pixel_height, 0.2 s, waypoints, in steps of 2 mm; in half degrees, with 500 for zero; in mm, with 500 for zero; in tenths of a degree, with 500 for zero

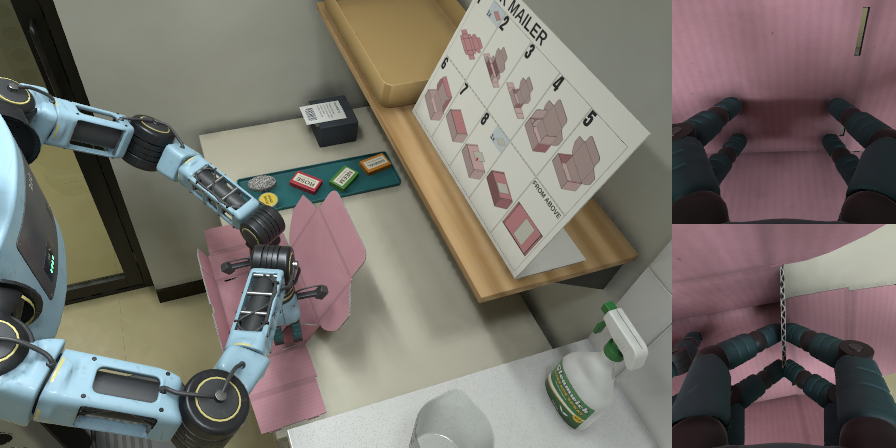R -41 1046 558, 11 99 -7, 20 -10 -98, 0, tips 18 -7 127, 19 6 127, -19 4 127, -19 -4 127. L -93 1089 688, 0 100 0, -30 0 95, 71, tips 18 44 131, 19 -43 131, -19 -43 131, -19 44 131. Base. Camera 1906, 4 78 63, 100 -6 0

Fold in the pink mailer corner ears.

R282334425511498469500t500514493i500476486m500478486r500522486 L266289404499500500502t500501500i500498500m500498500r500500501 B500500500
